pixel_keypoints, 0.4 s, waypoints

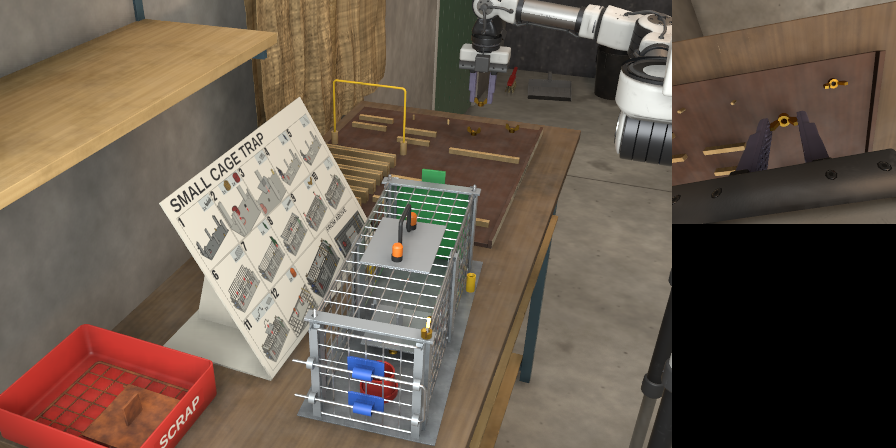R 349 -304 1748, 2 86 52, 94 15 -29, 31. Base. Camera 732, -2 -86 -51

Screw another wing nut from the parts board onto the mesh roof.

R638226419629306417638304427 B500500500
